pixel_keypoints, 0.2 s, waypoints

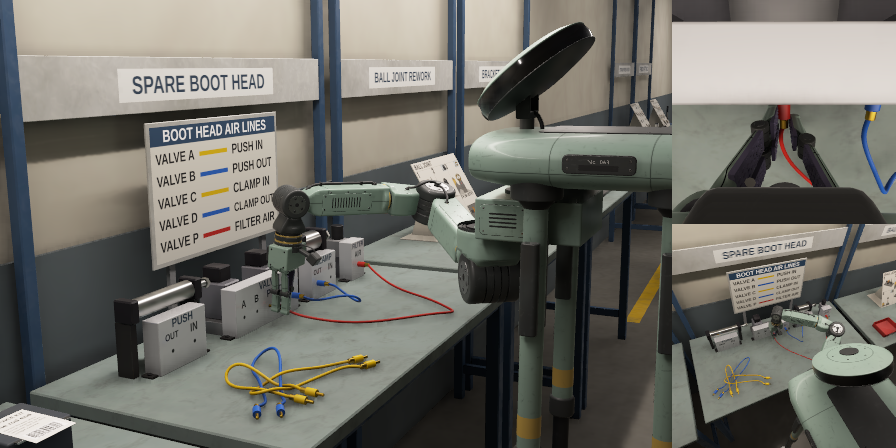R -122 188 1933, -8 97 23, 47 -16 87, 13. Base. Camera 576, -2 -98 -18

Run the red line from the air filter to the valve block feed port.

R448545502441619506446616500 B500500500
